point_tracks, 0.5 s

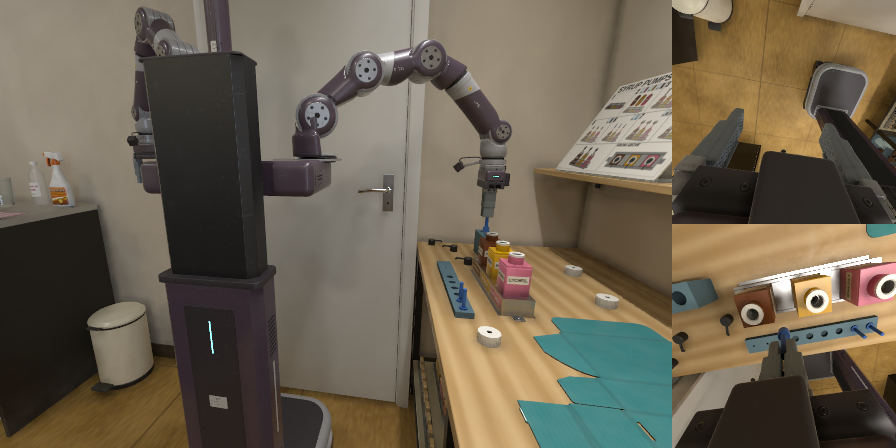R 440 -33 904, 1 97 22, -19 22 -96, 8. L -642 -156 1097, 1 97 23, 98 4 -19, 94. Base. Camera 394, -1 -97 -23
0: (490.5, 169.8, 0.877)
1: (484.9, 210.7, 0.917)
2: (487.5, 212.4, 0.890)
10: (148.4, 143.8, 1.070)
11: (167.5, 179.0, 1.087)
12: (139.4, 178.7, 1.108)
base: (0.000, 0.000, 0.000)

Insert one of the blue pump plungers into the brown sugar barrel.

0: (497.7, 167.5, 0.912)
1: (492.3, 207.2, 0.948)
2: (494.3, 208.3, 0.929)
10: (148.8, 143.8, 1.071)
11: (167.8, 179.0, 1.087)
12: (139.7, 178.6, 1.109)
